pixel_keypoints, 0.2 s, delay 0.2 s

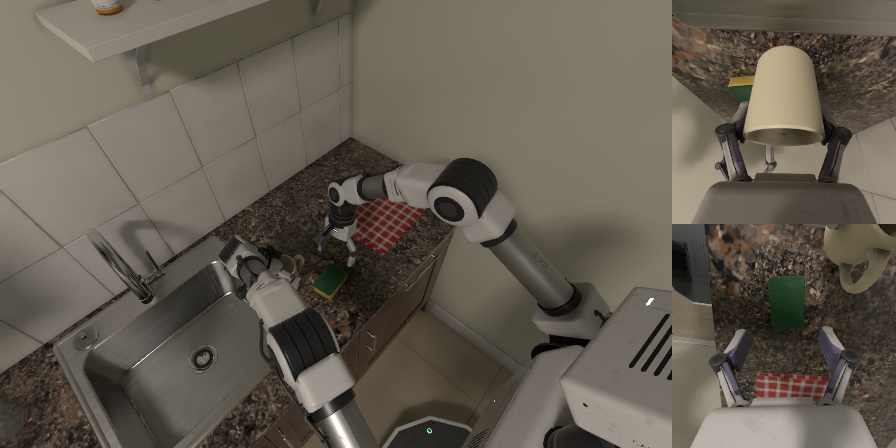R 1 90 976, -10 78 61, -83 -40 38, 85. L -142 133 964, 35 31 88, -72 -51 47, 76. Camera 1835, -3 -64 -76

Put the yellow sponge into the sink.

R504496500 L422561492437561488455585499
